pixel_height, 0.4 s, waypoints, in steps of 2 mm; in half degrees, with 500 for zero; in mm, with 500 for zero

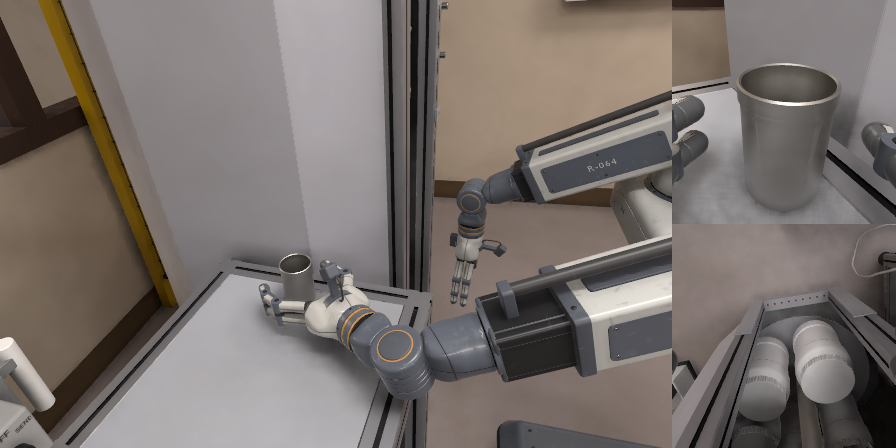R 267 727 836, 0 100 0, -47 0 -88, 126, tips 0 -75 146, 12 74 147, -12 74 147. L -99 439 531, -58 12 80, 81 0 59, 94, tips 0 57 145, 12 -55 147, -12 -55 147. Camera 1437, -5 53 84, 100 9 0

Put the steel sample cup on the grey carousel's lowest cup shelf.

R465280355 L297280499500500500489t500492500i500504500m500504500
